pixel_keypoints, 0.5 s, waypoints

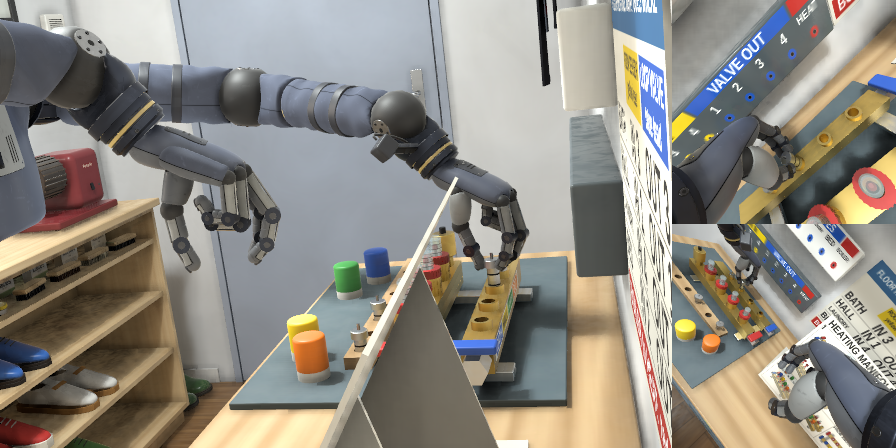R -110 28 820, 14 97 21, 99 -15 5, 46, tips 15 16 124, 24 77 125, 6 77 125, -10 40 66, -21 39 59. L 201 45 1088, 17 97 18, -88 6 47, 14, tips 15 -32 124, 23 -61 125, 6 -60 125, -10 -43 56, -22 -42 51. Base. Camera 399, -14 -97 -21

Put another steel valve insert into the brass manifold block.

R366360500357549501419535500t500500500i500500500m500499500l500500500 L641438504646573501661572507t499492497i500504499m500505498r500500500l500500500 B500500500
